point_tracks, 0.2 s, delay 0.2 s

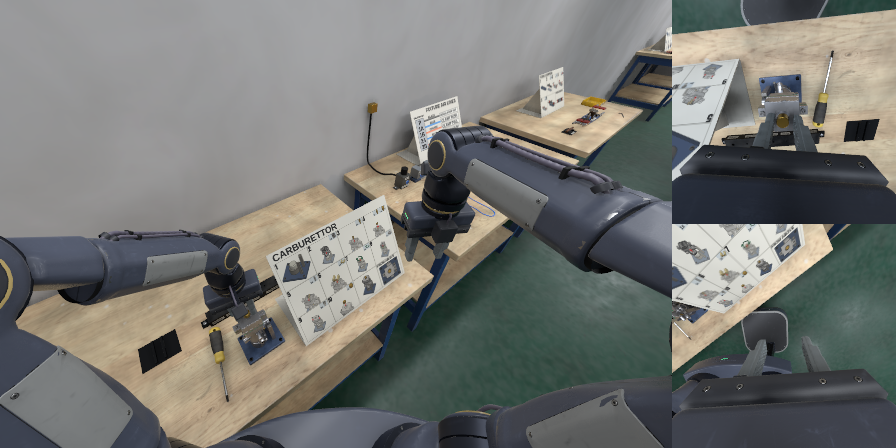R 179 59 526, 0 73 68, 99 -8 9, 50. L -224 217 633, 0 73 69, -89 31 -32, 26. Base. Camera 772, 0 -73 -69
0: (439.0, 206.4, 0.444)
1: (406.1, 253.5, 0.523)
2: (439.3, 250.3, 0.529)
10: (229.7, 283.8, 0.550)
11: (234.0, 315.4, 0.625)
12: (253.1, 307.4, 0.640)
base: (0.000, 0.000, 0.000)

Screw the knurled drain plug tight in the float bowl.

0: (439.1, 206.4, 0.444)
1: (406.3, 253.5, 0.523)
2: (439.4, 250.3, 0.529)
10: (230.1, 284.0, 0.551)
11: (239.3, 320.3, 0.617)
12: (248.5, 303.1, 0.650)
